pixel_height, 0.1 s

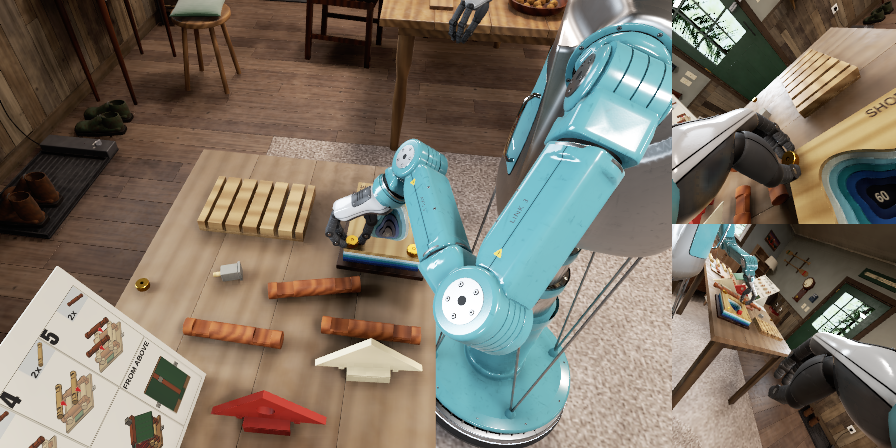R 333 545 1210, -27 94 -21, -76 -34 -56, 12, tips 16 33 125, 21 60 126, 4 60 125. L 36 678 615, 1 100 -1, 100 -1 -1, 19, tips 15 -29 125, 24 -63 125, 6 -64 126. Base. Camera 748, 0 72 69, 100 -1 0

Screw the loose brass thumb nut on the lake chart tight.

R460036203500500500499t500500500i500500500m500500500 L351238069500546500481t502479493i498508497m500509496 B500500500
